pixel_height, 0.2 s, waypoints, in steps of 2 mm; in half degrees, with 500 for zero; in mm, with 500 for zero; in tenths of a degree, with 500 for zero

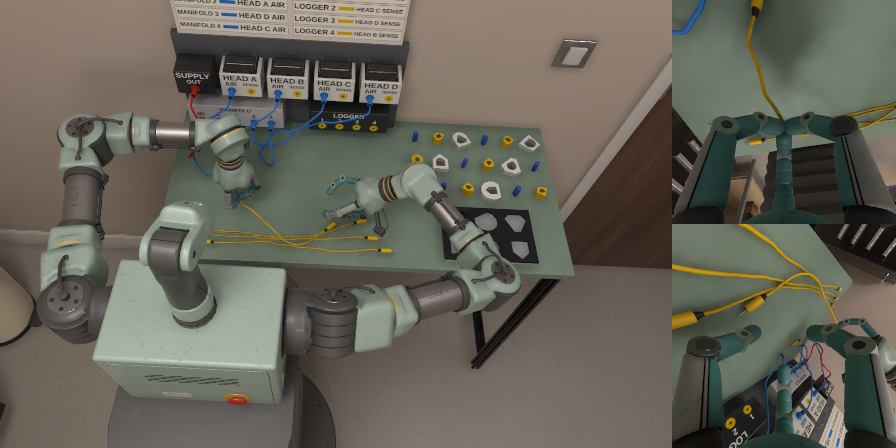R 49 1092 741, -76 64 11, -63 -77 10, 59, tips 0 -38 147, 32 19 146, -32 19 146. L -193 1093 755, 0 100 0, 96 0 29, 1, tips 0 8 134, 7 -4 134, -8 -4 134. Base. Camera 2035, 4 85 53, 100 -5 0

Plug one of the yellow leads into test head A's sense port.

R334205471500500500501t500500500i500500500m500500500 L237189488500479500499t500495496i494504496m506504496 B500500500
